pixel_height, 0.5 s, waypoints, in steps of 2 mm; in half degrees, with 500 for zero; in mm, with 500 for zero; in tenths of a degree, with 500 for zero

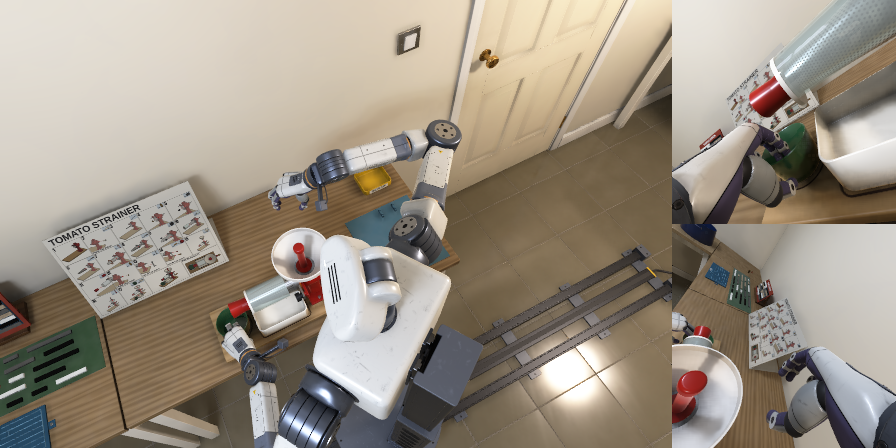R -212 1076 699, -17 98 5, -98 -17 6, 51, tips 15 14 124, 23 80 126, 6 80 125, -10 40 66, -21 39 60. L -416 1410 425, -30 89 36, 59 46 -66, 28, tips 14 -25 124, 24 -68 126, 7 -69 125, -10 -40 66, -22 -39 60. Base. Camera 2270, -6 86 51, 100 7 0

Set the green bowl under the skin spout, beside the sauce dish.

R289205597500500500501t500500500i500500500m500501500r500500500l501500499 L229340454500500499501t500501500i500499500m500500500r500500500l500499499 B500500500
